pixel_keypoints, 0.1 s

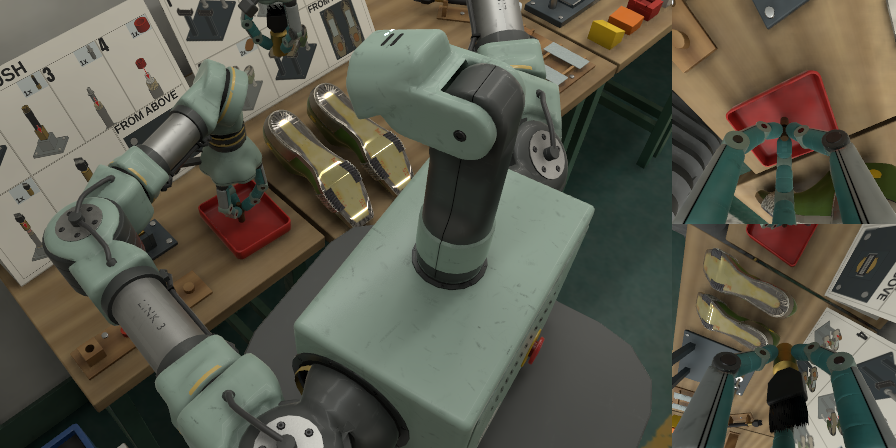R -91 -297 1077, 1 62 79, -64 -60 48, 21, tips 0 -16 147, 15 9 146, -18 10 147. L -160 -32 1105, 1 62 78, -68 -57 46, 6, tips 0 12 146, 9 -5 147, -10 -5 147. Base. Camera 895, -1 -62 -78

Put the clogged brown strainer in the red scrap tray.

R437132500447230503438218497t499502499i494500498m510495496 L393396504399467502407477505t500496498i495504497m506503497
